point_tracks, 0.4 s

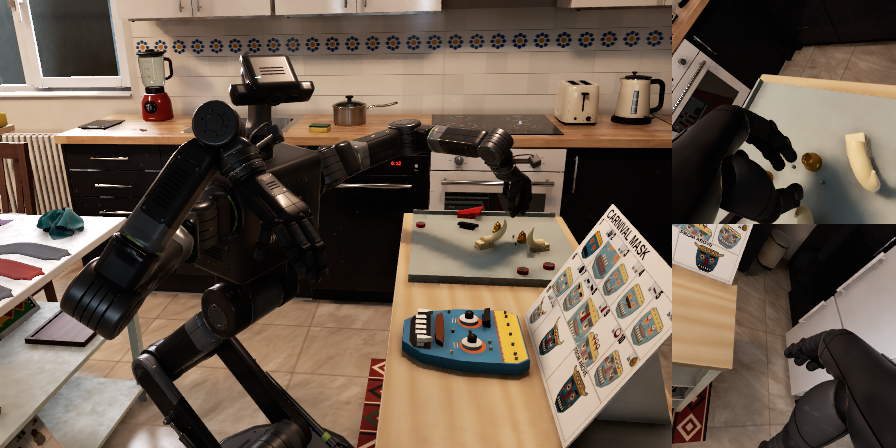R -70 56 902, 3 94 34, 82 17 -54, 96, tips 15 -12 123, 21 106 124, 4 106 125, -13 107 122, -28 104 102. L 493 -35 1636, 3 94 33, -72 25 -65, 20, tips 15 -29 124, 24 -65 125, 6 -64 125, -10 -40 66, -21 -39 60. Base. Camera 651, -3 -94 -34
0: (283.6, 183.4, 0.860)
1: (259.2, 252.6, 0.933)
2: (319.5, 268.5, 0.870)
3: (0.015, -0.012, 0.123)
4: (0.021, 0.106, 0.124)
5: (0.004, 0.106, 0.125)
6: (-0.013, 0.107, 0.122)
7: (-0.028, 0.104, 0.102)
10: (519.1, 167.1, 1.595)
11: (512.1, 211.8, 1.623)
12: (519.8, 208.3, 1.649)
13: (0.015, -0.029, 0.124)
14: (0.024, -0.065, 0.125)
15: (0.006, -0.064, 0.125)
16: (-0.010, -0.040, 0.066)
17: (-0.021, -0.039, 0.060)
base: (0.000, 0.000, 0.000)

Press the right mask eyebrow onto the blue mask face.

0: (283.6, 183.5, 0.860)
1: (259.2, 252.7, 0.933)
2: (319.5, 268.7, 0.870)
10: (487.6, 166.1, 1.690)
11: (482.4, 208.5, 1.716)
12: (487.7, 204.7, 1.746)
14: (0.024, -0.064, 0.125)
16: (-0.010, -0.040, 0.065)
17: (-0.022, -0.040, 0.059)
